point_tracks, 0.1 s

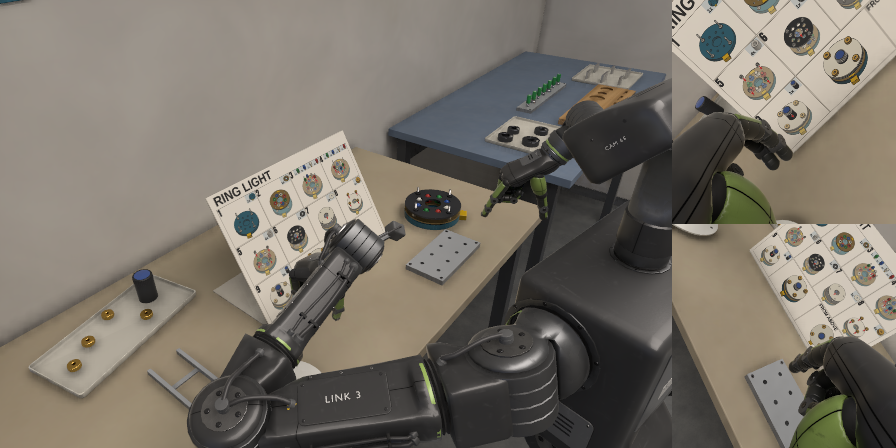R 367 -22 1056, 1 84 54, -99 -5 9, 72, tips 15 -12 123, 15 105 124, 7 44 75, -10 40 67, -21 39 59. L -24 142 936, 0 82 57, 63 44 -64, 60, tips 15 -9 124, 24 -85 125, 6 -85 125, -10 -40 66, -21 -39 60. Base. Camera 1614, -2 -83 -55
0: (524.0, 159.5, 0.991)
1: (535.9, 213.4, 1.052)
2: (490.3, 211.4, 1.060)
3: (0.015, -0.012, 0.123)
4: (0.015, 0.105, 0.124)
5: (0.007, 0.044, 0.075)
6: (-0.010, 0.040, 0.067)
7: (-0.021, 0.039, 0.059)
10: (320.9, 248.7, 0.868)
11: (335.6, 313.0, 0.911)
12: (308.7, 289.2, 0.962)
13: (0.015, -0.009, 0.124)
14: (0.024, -0.085, 0.125)
15: (0.006, -0.085, 0.125)
16: (-0.010, -0.040, 0.066)
17: (-0.021, -0.039, 0.060)
base: (0.000, 0.000, 0.000)

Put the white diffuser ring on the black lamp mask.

0: (524.0, 159.5, 0.991)
1: (536.0, 213.4, 1.052)
2: (490.3, 211.4, 1.060)
3: (0.016, -0.012, 0.123)
4: (0.015, 0.106, 0.124)
10: (303.3, 265.4, 0.852)
11: (319.3, 328.9, 0.898)
12: (290.3, 304.4, 0.946)
